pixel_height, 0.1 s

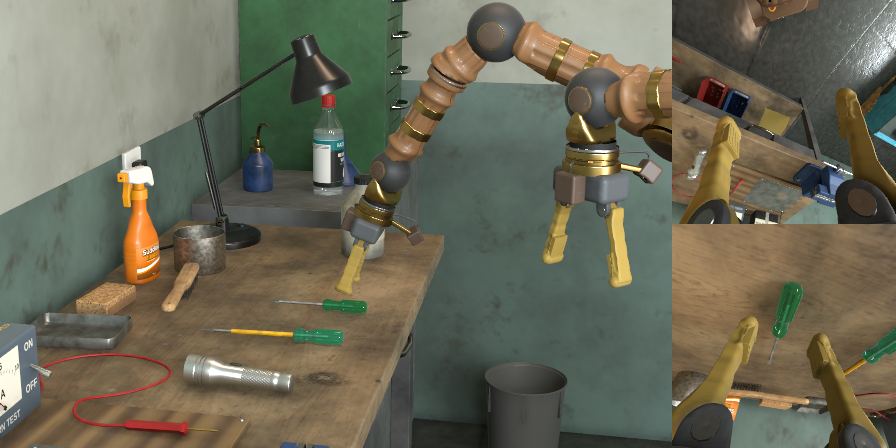R 23 598 1833, -33 94 7, -22 -1 -98, 54. L 310 405 1295, 0 100 0, 55 0 -84, 100. Camera 661, 0 26 96, 100 0 0

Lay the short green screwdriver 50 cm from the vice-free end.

R348279061 L584264257500500500500
